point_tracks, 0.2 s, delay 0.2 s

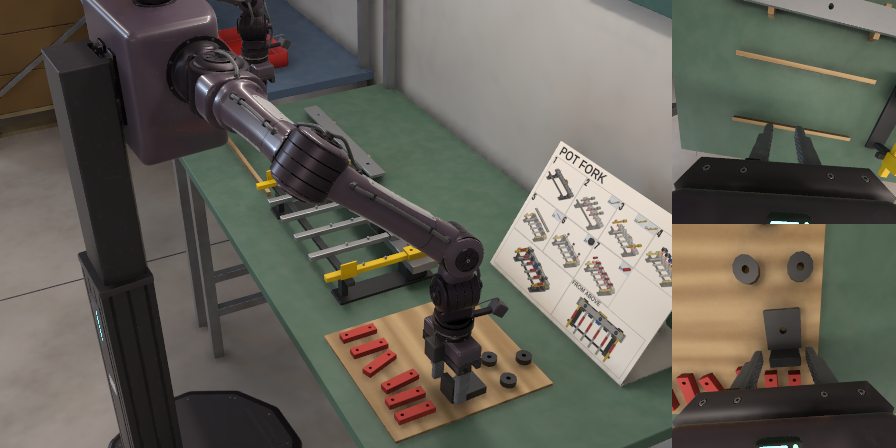R 198 281 1486, 2 84 55, 45 48 -75, 60. L -198 -312 2188, 2 84 55, 51 46 -73, 31. Base. Camera 1084, -3 -84 -55
0: (451.4, 330.4, 1.420)
1: (435.4, 368.8, 1.516)
2: (460.6, 397.3, 1.456)
10: (255.0, 58.8, 2.122)
11: (262.8, 106.0, 2.170)
12: (254.2, 99.0, 2.206)
base: (0.000, 0.000, 0.000)

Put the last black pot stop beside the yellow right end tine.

0: (450.6, 329.9, 1.420)
1: (441.2, 375.4, 1.501)
2: (453.9, 389.6, 1.470)
10: (254.6, 58.7, 2.122)
11: (262.5, 106.0, 2.169)
12: (253.9, 99.0, 2.206)
